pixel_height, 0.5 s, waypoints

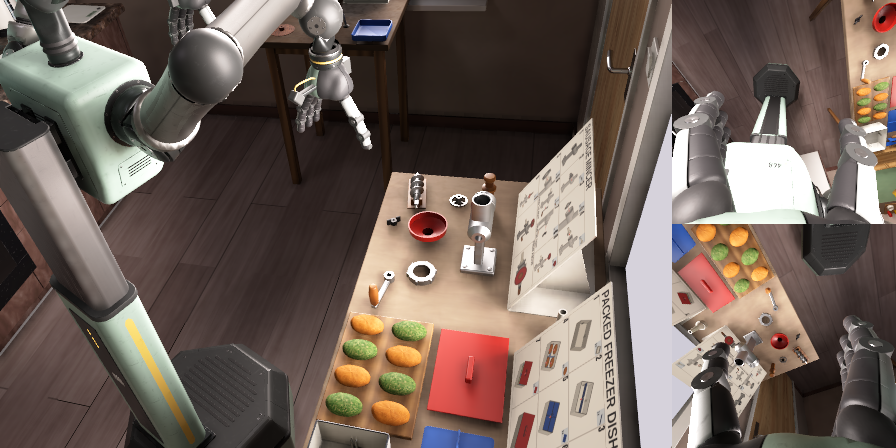R -77 680 1020, 0 100 0, -77 0 64, 126, tips 0 -75 145, 23 74 147, 0 74 147, -23 74 147. L -363 589 1282, 0 100 0, 77 0 -64, 126, tips 0 76 145, 23 -74 147, 0 -74 147, -23 -74 147. Base. Camera 1154, -8 67 74, 99 11 0

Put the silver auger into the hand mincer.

R335129475 L203040565500500500500 B565505392
